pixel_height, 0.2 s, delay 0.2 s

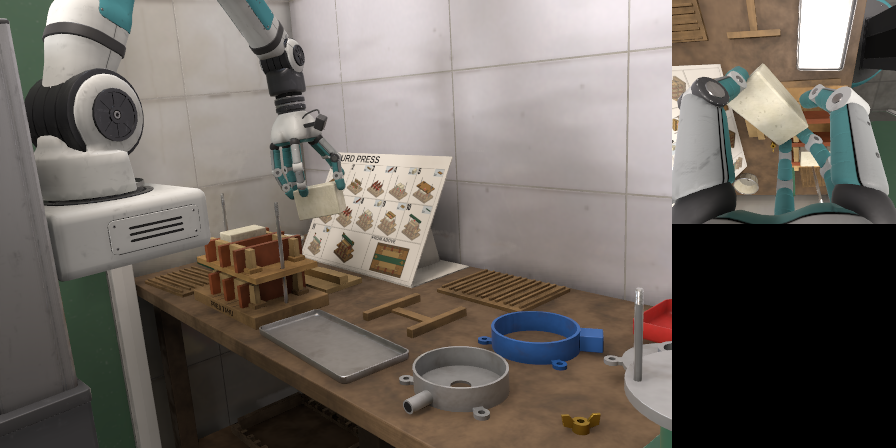R -76 177 1187, 9 99 -8, -94 11 33, 71, tips 0 -74 149, 41 -13 147, 11 24 151, -16 26 153, -112 -36 129. Base. Camera 423, -2 21 98, 100 9 0

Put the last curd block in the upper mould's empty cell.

R255190246488416504485t500517501i500500500m500487496r499490498l501500500
